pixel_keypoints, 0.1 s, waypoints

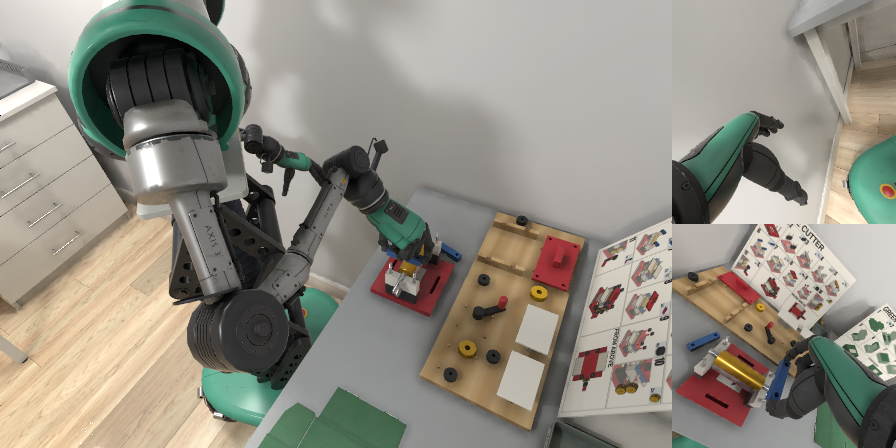R 134 55 821, 9 68 72, 88 29 -38, 44, tips 15 6 124, 15 86 125, 6 45 63, -10 42 56, -22 42 51. L -96 -107 1272, 9 68 72, -97 24 -10, 96, tips 15 12 123, 21 -106 124, 4 -106 125, -13 -107 122, -28 -104 102. Base. Camera 1579, -9 -69 -72

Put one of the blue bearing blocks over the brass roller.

R567487511554545507578557513t501518499i501482499m500499501r500500500l500500500 L461397500448452500486439500
